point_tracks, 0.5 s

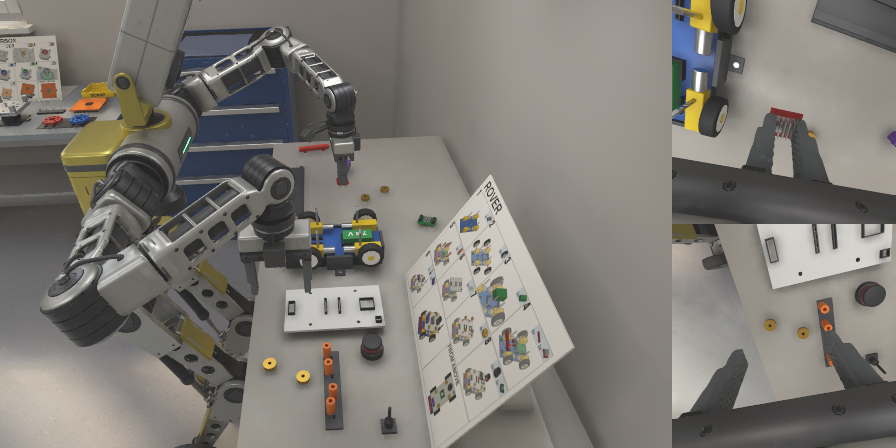R -93 104 828, 2 81 59, 100 -5 3, 78. L 16 -120 1232, 3 80 59, -12 -59 80, 17. Base. Camera 753, -3 -81 -59
0: (273.2, 227.5, 0.757)
1: (251.2, 285.5, 0.826)
2: (309.0, 282.6, 0.829)
10: (340.0, 132.3, 1.160)
11: (340.4, 171.9, 1.247)
12: (342.3, 179.4, 1.217)
base: (0.000, 0.000, 0.000)

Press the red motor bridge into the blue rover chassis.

0: (273.2, 227.5, 0.757)
1: (251.2, 285.5, 0.826)
2: (309.1, 282.5, 0.829)
10: (319.4, 147.8, 1.059)
11: (321.6, 191.9, 1.138)
12: (322.0, 196.5, 1.122)
